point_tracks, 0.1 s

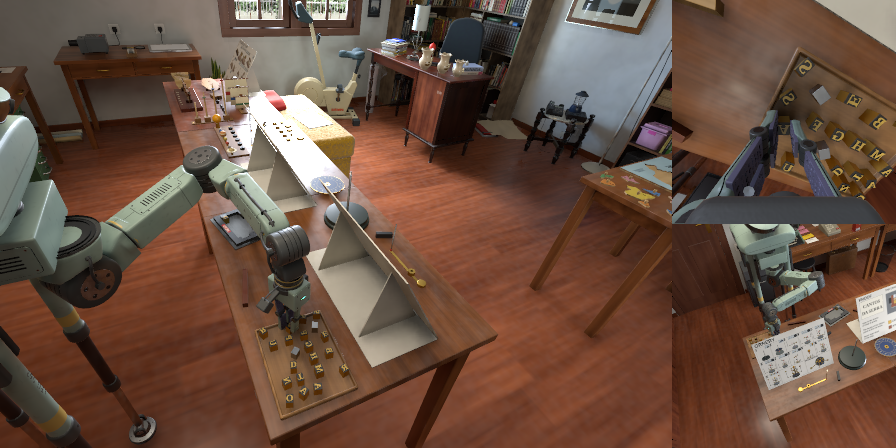R -111 239 850, -6 80 60, 77 41 -48, 15. Base. Camera 746, 6 -80 -60
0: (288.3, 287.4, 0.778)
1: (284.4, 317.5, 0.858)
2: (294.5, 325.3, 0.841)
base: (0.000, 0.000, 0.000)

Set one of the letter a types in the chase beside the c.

0: (288.3, 287.3, 0.778)
1: (285.1, 318.0, 0.857)
2: (293.9, 324.7, 0.843)
